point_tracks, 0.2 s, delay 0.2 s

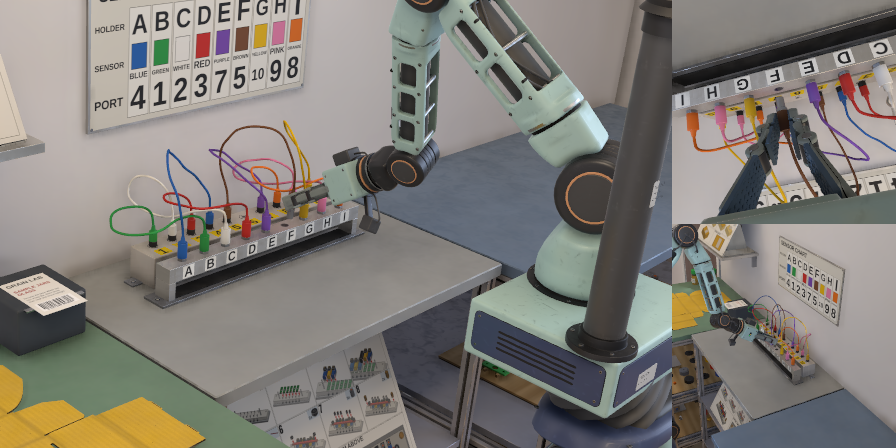R -66 -43 1958, -67 21 71, -67 25 -70, 14. Base. Camera 855, 9 -92 -39
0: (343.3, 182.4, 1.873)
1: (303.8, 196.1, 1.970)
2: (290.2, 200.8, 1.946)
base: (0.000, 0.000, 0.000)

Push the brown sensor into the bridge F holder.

0: (345.2, 191.5, 1.875)
1: (302.9, 205.8, 1.967)
2: (295.0, 208.6, 1.953)
